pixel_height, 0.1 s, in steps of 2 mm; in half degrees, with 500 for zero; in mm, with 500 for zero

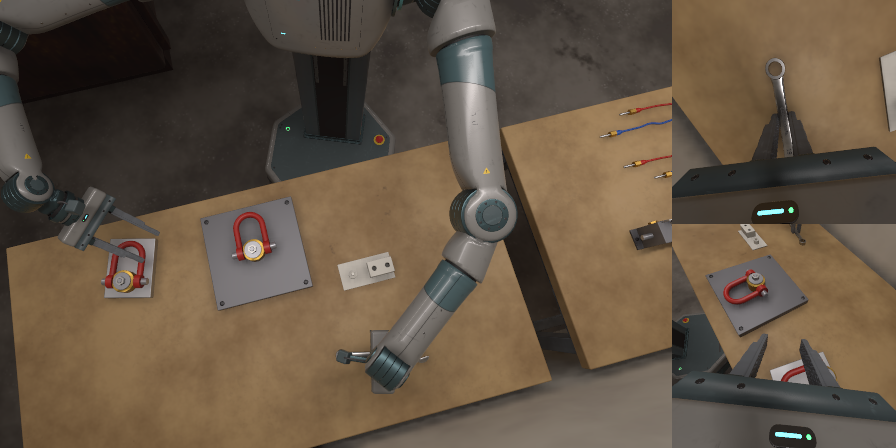R -456 991 171, 58 76 -28, -43 0 -90, 60. L 99 1103 -90, 1 100 -1, 0 1 100, 19. Camera 1976, 0 98 22, 100 0 0

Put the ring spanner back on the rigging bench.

R144244493 L375355437500500500521
